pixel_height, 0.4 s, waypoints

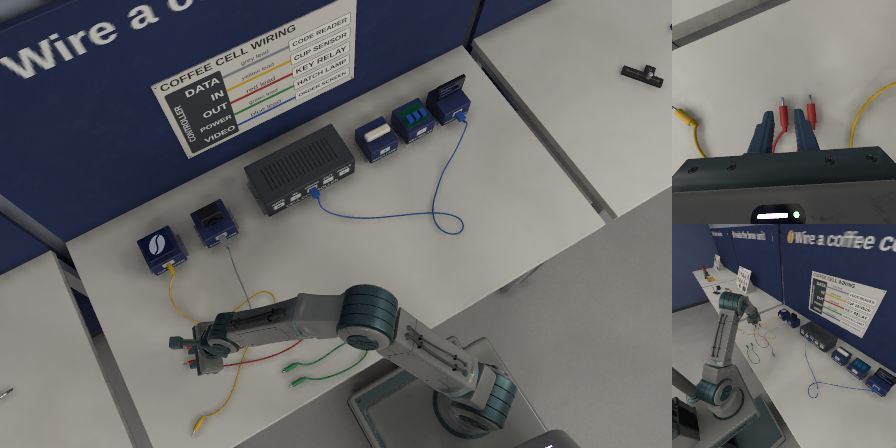R -348 1395 199, -50 86 -11, -21 0 98, 23. Base. Camera 1441, -1 93 36, 100 1 0

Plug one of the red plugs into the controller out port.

R195360016501499501500
